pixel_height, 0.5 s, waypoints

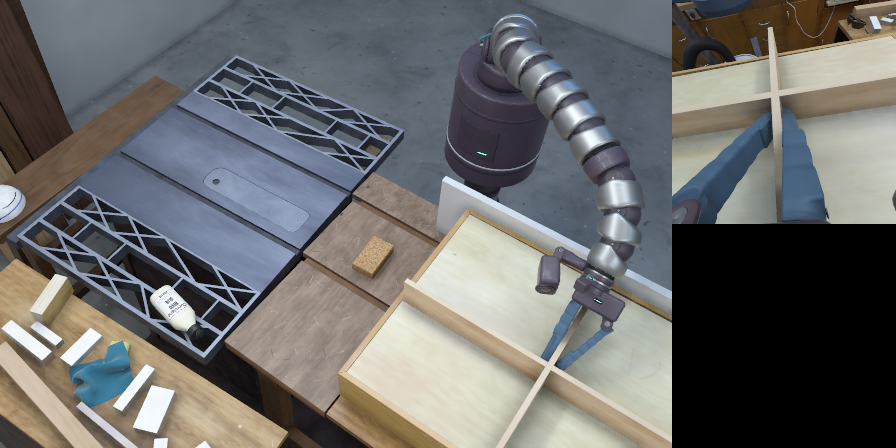R 445 1321 705, -46 64 -61, -80 -1 60, 11. Camera 1502, 0 78 63, 100 0 0

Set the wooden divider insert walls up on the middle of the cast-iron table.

R551341269498501499489
